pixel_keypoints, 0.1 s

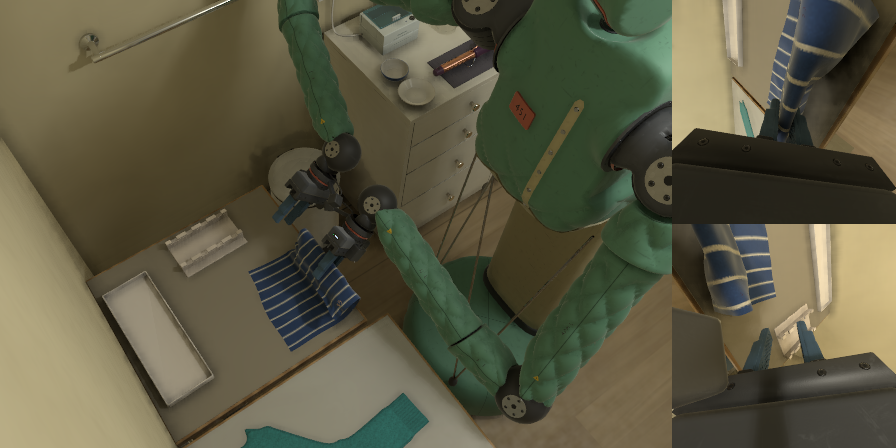R -121 -14 1538, -64 70 32, -53 -10 -84, 36. L -34 113 1510, -60 75 28, 53 11 84, 14. Base. Camera 2224, 0 -53 -85

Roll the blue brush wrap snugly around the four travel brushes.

R480434500 L510513487485572493478573498
